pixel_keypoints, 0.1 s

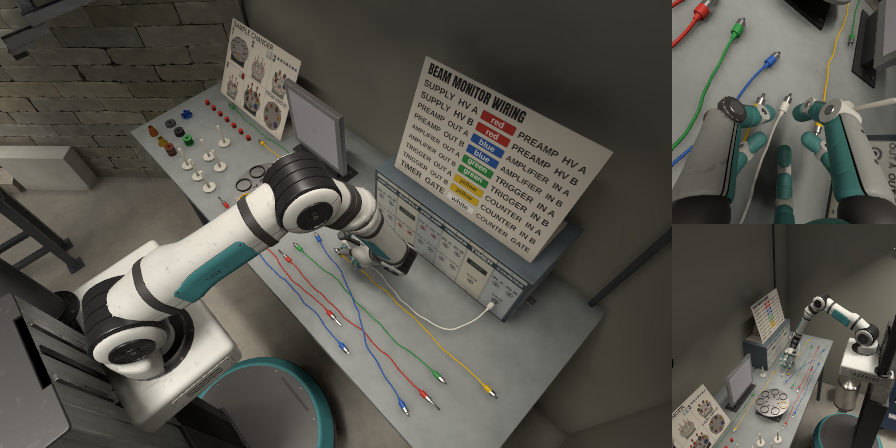R 53 60 1176, -38 -7 92, 91 -22 35, 43, tips 0 -29 146, 28 -9 146, 17 24 146, -17 24 146, -28 -9 146. Base. Camera 1064, -7 -56 -82

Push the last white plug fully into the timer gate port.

R536536507508533507524525505t500501500i500500500m500500500r500499500l500500500 B500500500
